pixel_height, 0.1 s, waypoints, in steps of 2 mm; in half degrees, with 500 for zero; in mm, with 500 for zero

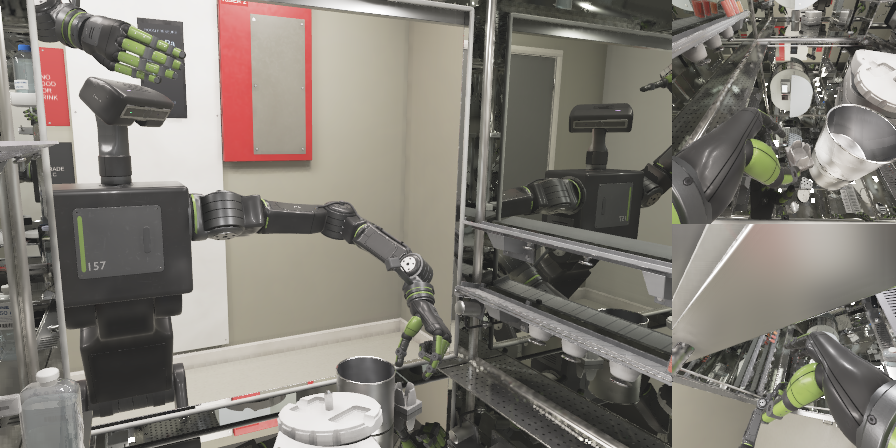R -270 -138 838, 85 32 42, 39 17 -91, 96, tips 15 -12 123, 21 106 124, 4 106 125, -13 107 122, -28 104 102. L 155 439 895, -43 82 -38, -67 -1 75, 33, tips 15 -13 125, 15 -80 126, 6 -44 74, -10 -40 65, -22 -39 59. Camera 1359, 0 17 99, 100 0 0

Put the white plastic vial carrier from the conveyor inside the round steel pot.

R172056748500500500500 L410375452501499500500t499500500m500500500r500500499l500500500
